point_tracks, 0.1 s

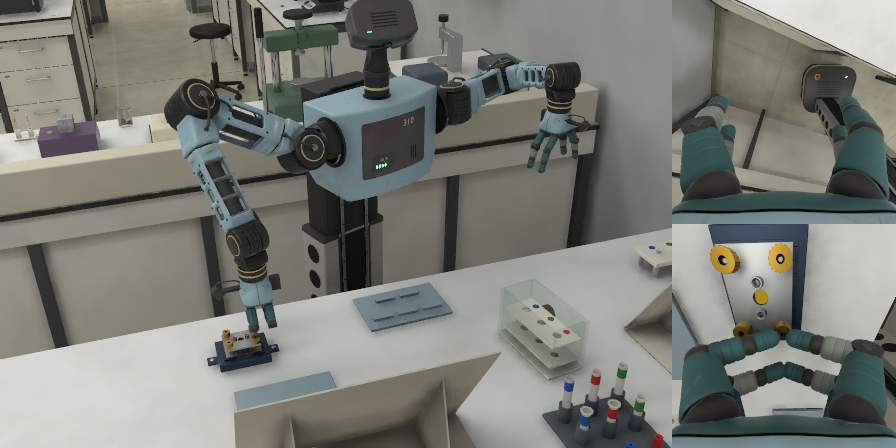R -161 224 1561, 8 87 48, -27 -45 85, 5, tips 19 -11 109, 19 10 109, -19 5 107, -19 -5 107. L 566 -170 1883, 4 88 48, -81 31 -50, 112, tips 19 66 131, 19 -66 131, -19 -66 131, -19 66 131. Base. Camera 988, -4 -88 -48
0: (253.3, 280.2, 1.503)
1: (261.6, 329.9, 1.551)
2: (259.5, 323.3, 1.572)
3: (0.019, -0.011, 0.109)
4: (0.019, 0.010, 0.109)
5: (-0.019, 0.005, 0.107)
6: (-0.019, -0.005, 0.107)
10: (557.3, 114.0, 1.825)
11: (535.4, 164.6, 1.850)
12: (568.6, 151.1, 1.916)
13: (0.019, 0.066, 0.131)
14: (0.019, -0.066, 0.131)
15: (-0.019, -0.066, 0.131)
16: (-0.019, 0.066, 0.131)
base: (0.000, 0.000, 0.000)

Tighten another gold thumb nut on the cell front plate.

0: (253.0, 281.2, 1.502)
1: (260.8, 330.4, 1.551)
2: (260.3, 324.9, 1.569)
3: (0.019, -0.003, 0.103)
4: (0.019, -0.001, 0.101)
5: (-0.019, -0.003, 0.101)
6: (-0.019, 0.003, 0.101)
10: (557.2, 114.0, 1.825)
11: (535.3, 164.6, 1.850)
12: (568.5, 151.1, 1.916)
